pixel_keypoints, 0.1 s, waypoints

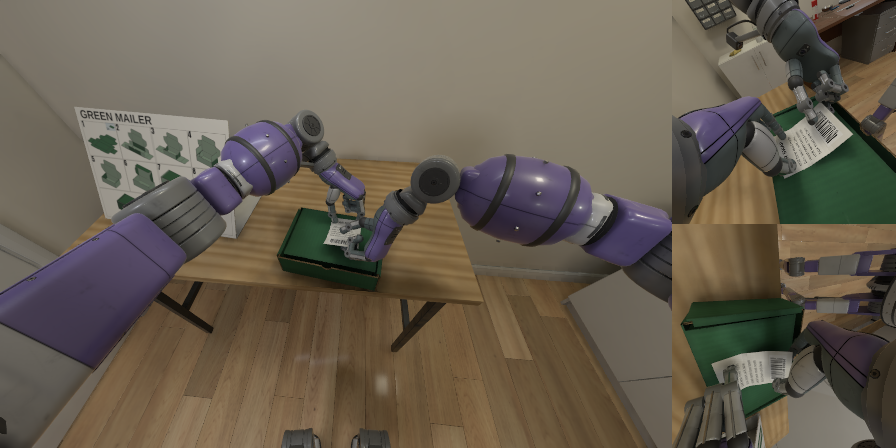R 21 34 492, -76 1 65, 4 100 4, 11, tips 15 28 124, 15 65 125, 6 43 74, -10 41 66. L 23 -8 552, -4 81 59, -98 -15 15, 22, tips 13 -22 124, 15 -73 126, 7 -44 75, -10 -40 66. Base. Head 0 50. Camera 1308, 0 -64 -76

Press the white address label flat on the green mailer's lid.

R559525501508508500509534501t500501501i499501501m500500500r500500500 L512424491499490493519494490t499500500i500500500m500500500r500500501 B501500500 E503500
